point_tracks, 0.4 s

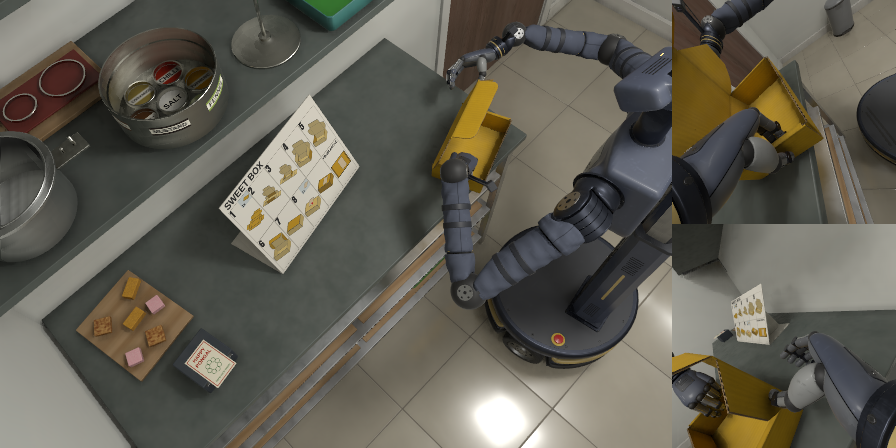R 390 -415 1787, -26 97 -1, -96 -26 11, 54, tips 14 15 124, 21 83 125, 4 83 125, -13 83 122, -27 85 109. L 379 -131 1752, 5 42 90, -46 81 -36, 5, tips 15 -37 125, 22 -57 126, 2 -57 124, -10 -38 57, -21 -37 55. Base. Camera 2392, -9 -45 -89
0: (473.9, 47.7, 1.789)
1: (475.7, 88.6, 1.783)
2: (451.8, 83.0, 1.791)
3: (0.014, 0.015, 0.124)
4: (0.021, 0.083, 0.125)
5: (0.004, 0.083, 0.125)
6: (-0.013, 0.083, 0.122)
7: (-0.027, 0.085, 0.109)
10: (469.2, 157.5, 1.643)
11: (461.2, 182.1, 1.747)
12: (464.5, 175.4, 1.756)
13: (0.015, -0.037, 0.125)
14: (0.022, -0.057, 0.126)
15: (0.002, -0.057, 0.124)
16: (-0.010, -0.038, 0.057)
17: (-0.021, -0.037, 0.055)
base: (0.000, 0.000, 0.000)

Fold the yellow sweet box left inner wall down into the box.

0: (473.3, 49.1, 1.790)
1: (476.5, 90.2, 1.784)
2: (450.0, 84.1, 1.793)
3: (0.016, 0.006, 0.124)
5: (0.004, 0.084, 0.125)
6: (-0.012, 0.084, 0.121)
7: (-0.027, 0.086, 0.109)
10: (467.3, 160.0, 1.658)
11: (461.3, 184.3, 1.761)
12: (463.9, 179.0, 1.768)
13: (0.016, -0.056, 0.118)
14: (0.021, -0.056, 0.126)
15: (0.003, -0.055, 0.123)
16: (-0.010, -0.038, 0.064)
17: (-0.020, -0.038, 0.055)
